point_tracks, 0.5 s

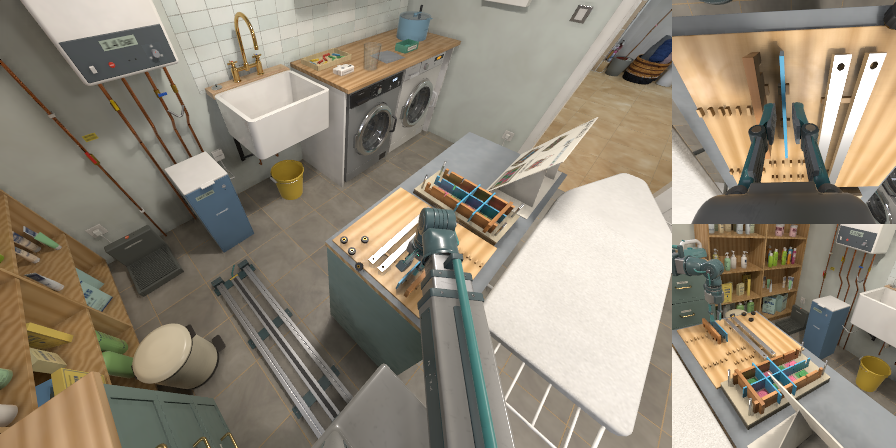R 243 137 772, 0 61 79, -68 -58 45, 20. Base. Camera 1613, 0 -62 -79
0: (422.5, 245.7, 0.677)
1: (416.9, 270.4, 0.763)
2: (406.5, 262.0, 0.781)
base: (0.000, 0.000, 0.000)

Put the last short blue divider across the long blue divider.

0: (419.5, 251.0, 0.701)
1: (414.4, 274.3, 0.787)
2: (404.4, 266.2, 0.805)
